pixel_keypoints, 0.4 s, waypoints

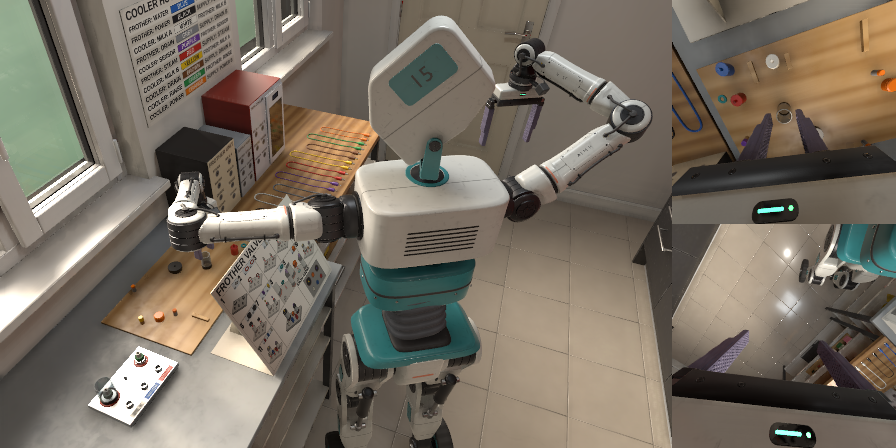R 497 -251 1453, -3 76 65, -98 10 -16, 128. L -411 82 1543, -3 76 65, -48 56 -67, 44. Base. Camera 1156, 3 -76 -65

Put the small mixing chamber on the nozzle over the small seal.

L365510519364562519376543518
